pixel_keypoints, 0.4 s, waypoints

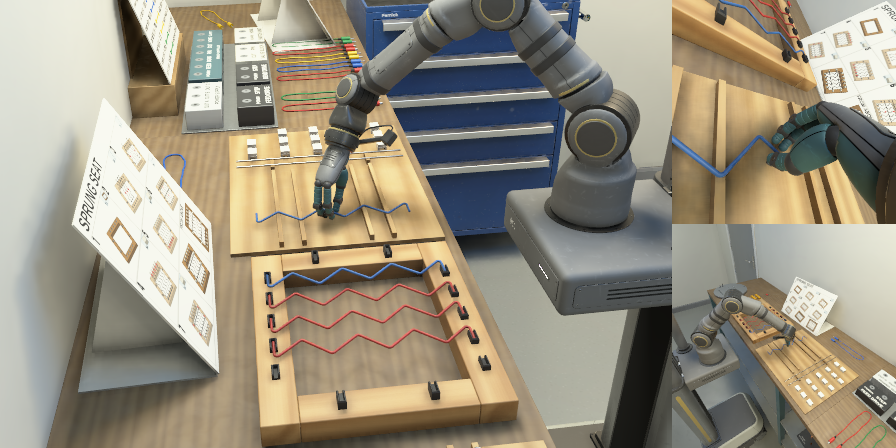R -7 -25 1450, 2 86 51, -58 43 -70, 11, tips 12 28 105, 20 51 105, 6 51 105. Base. Camera 743, -2 -86 -51

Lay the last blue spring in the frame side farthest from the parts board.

R493390500498475497492481503t500508500i500494501m499492500 B500500500
